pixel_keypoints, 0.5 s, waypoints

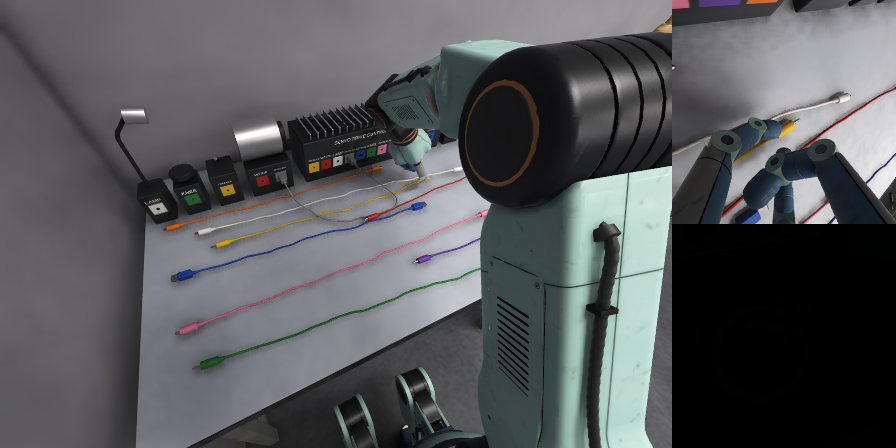R 220 -151 698, 46 29 84, 86 9 -51, 22, tips 0 -12 147, -18 -10 95, -22 12 146. Base. Camera 466, 0 -67 -75

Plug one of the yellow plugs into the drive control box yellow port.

R572382524576421518594421509t500500500i500500501m499499500
